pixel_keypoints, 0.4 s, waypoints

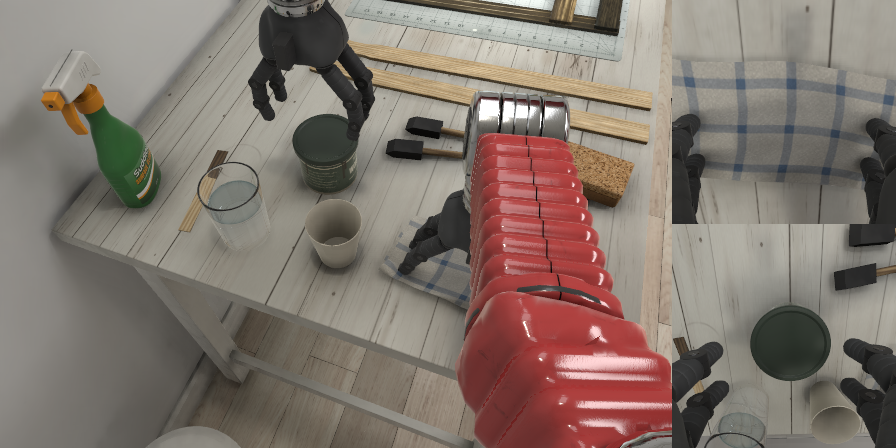R -26 -142 630, 8 56 83, 93 26 -27, 97, tips 18 -57 147, 18 56 147, -18 57 147, -18 -57 147. L 163 62 605, 8 56 82, 91 30 -29, 126, tips 18 74 147, 18 -76 146, -18 -77 146, -18 76 146. Camera 561, -8 -56 -82

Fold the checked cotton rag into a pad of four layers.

R465204500435316501524345499t500500500i500500500m500500500r500500500 L649490495694606496574546496t500502500i500499500m500500500r500500500
